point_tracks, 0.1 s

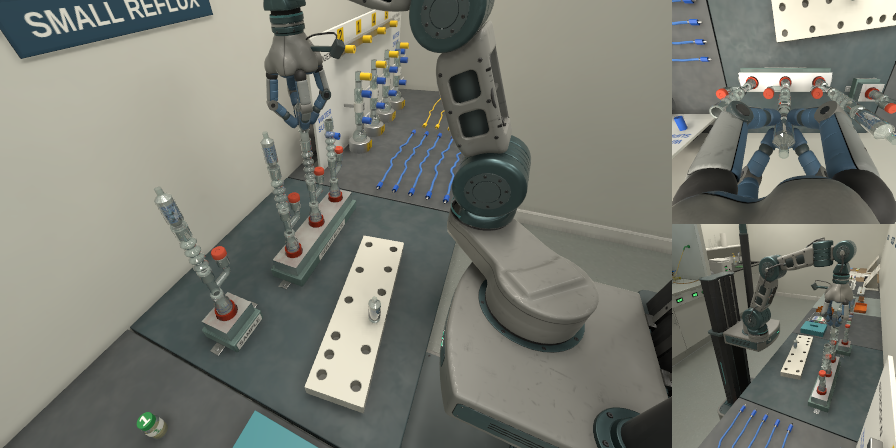R -73 -227 646, 8 75 66, -94 27 -20, 19, tips 0 -19 156, 19 0 156, 0 19 156, -19 0 156. Base. Camera 604, -7 -75 -66
0: (291.6, 55.4, 0.567)
1: (309.9, 115.8, 0.650)
2: (292.3, 119.5, 0.642)
3: (0.000, -0.019, 0.156)
4: (0.019, 0.000, 0.156)
5: (0.000, 0.019, 0.156)
6: (-0.019, 0.000, 0.156)
base: (0.000, 0.000, 0.000)

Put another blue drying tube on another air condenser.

0: (292.2, 59.0, 0.571)
1: (307.0, 119.3, 0.652)
2: (296.1, 121.5, 0.648)
3: (0.000, -0.012, 0.153)
4: (0.008, 0.001, 0.151)
5: (0.000, 0.008, 0.150)
6: (-0.008, 0.001, 0.151)
